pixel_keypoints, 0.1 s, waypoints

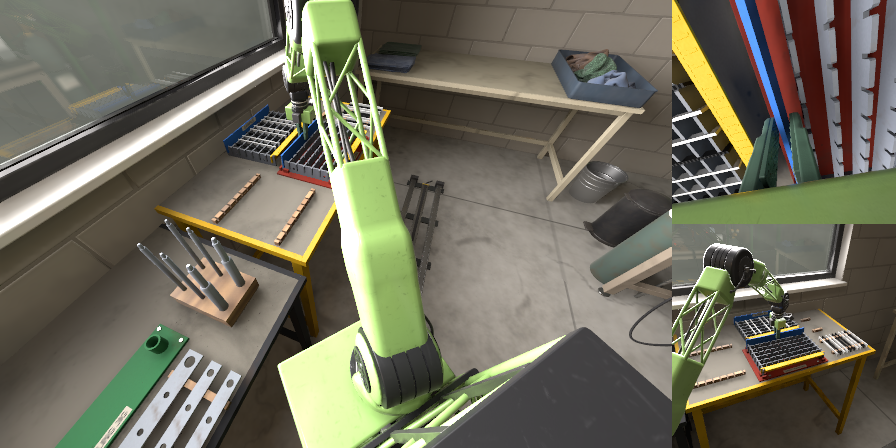R -141 -371 1075, 0 65 76, 93 28 -24, 15. Base. Camera 627, 0 -65 -76

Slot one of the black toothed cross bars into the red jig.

R464329496463369496470371496 B500500500
